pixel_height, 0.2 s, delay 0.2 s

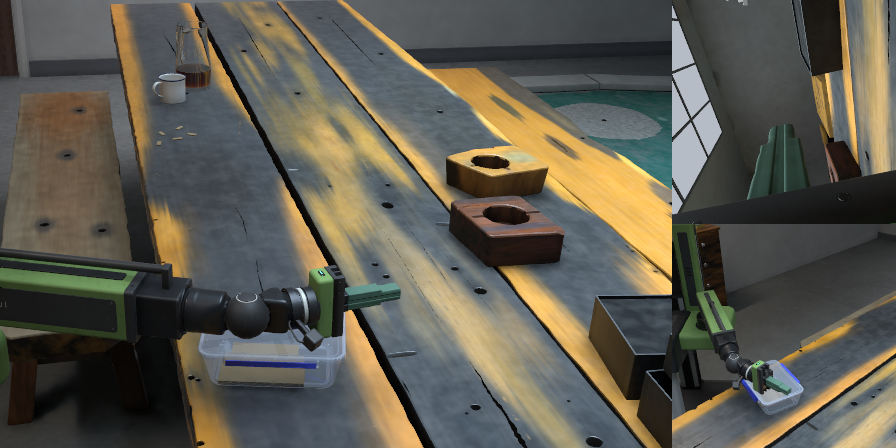R 125 790 1407, 93 0 37, 0 100 -1, 0. Camera 969, 2 43 90, 100 -4 0

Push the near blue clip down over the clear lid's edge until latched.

R320314174498447502501
